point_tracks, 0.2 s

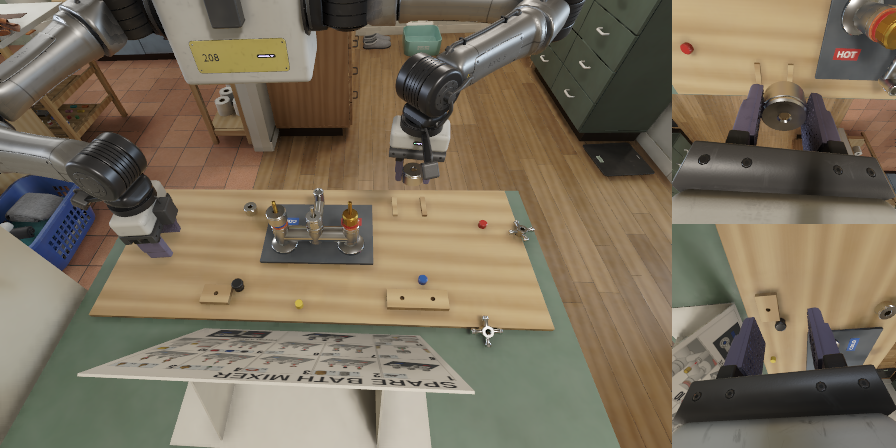R -314 27 605, 5 62 78, -4 -78 62, 46. L 147 -100 633, 5 62 78, -98 -13 17, 41. Base. Camera 1485, -5 -62 -78
0: (127.7, 192.1, 0.512)
1: (157.5, 252.9, 0.585)
2: (167.8, 223.8, 0.626)
10: (421.8, 115.4, 0.539)
11: (396.1, 168.7, 0.638)
12: (428.4, 172.0, 0.628)
base: (0.000, 0.000, 0.000)

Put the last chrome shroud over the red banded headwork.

0: (127.6, 192.0, 0.512)
1: (157.5, 252.8, 0.585)
2: (167.7, 223.8, 0.626)
10: (400.7, 119.3, 0.528)
11: (379.1, 173.0, 0.627)
12: (409.1, 176.3, 0.618)
